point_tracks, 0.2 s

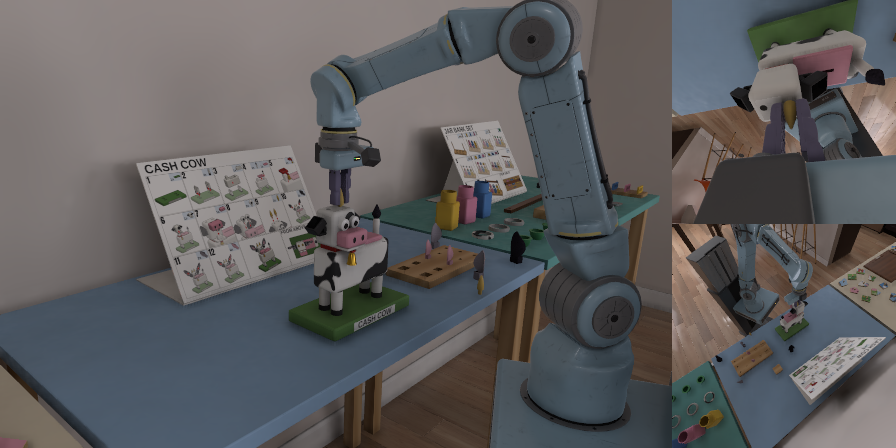R 2 -47 1002, -2 96 27, 67 -18 72, 13. Base. Camera 461, 2 -96 -27
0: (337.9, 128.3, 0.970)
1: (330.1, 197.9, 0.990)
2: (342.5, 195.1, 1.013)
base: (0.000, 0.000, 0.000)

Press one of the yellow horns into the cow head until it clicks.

0: (337.8, 131.8, 0.972)
1: (330.9, 201.0, 0.993)
2: (341.6, 198.6, 1.013)
